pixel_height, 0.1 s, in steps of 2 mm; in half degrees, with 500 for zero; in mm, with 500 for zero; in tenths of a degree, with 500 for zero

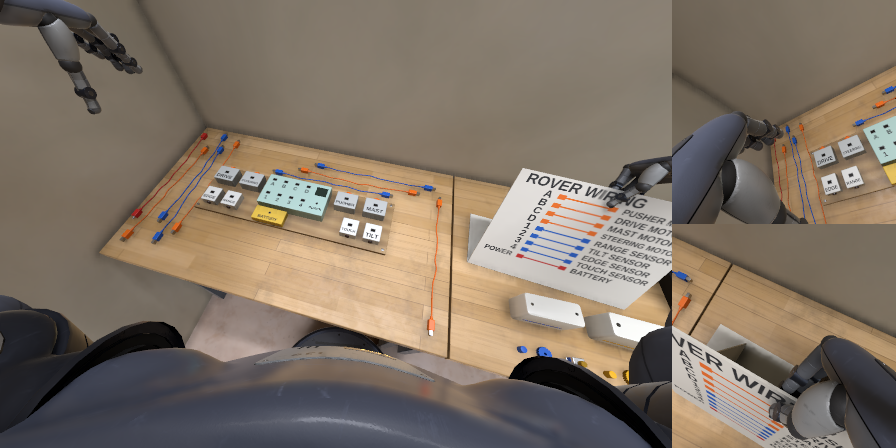R 648 448 332, -47 78 -41, 17 54 83, 0, tips 14 37 125, 18 50 125, 4 50 125, -13 48 122, -27 48 108. L -369 216 399, 0 100 0, -8 0 -100, 96, tips 15 12 123, 21 -106 124, 4 -106 125, -13 -107 122, -28 -104 102. Base. Camera 1447, 0 86 51, 100 0 0

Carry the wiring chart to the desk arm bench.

R609199499500500500502t500498500i502503501m500503500r500503500l500503500 L113083615 B500500500
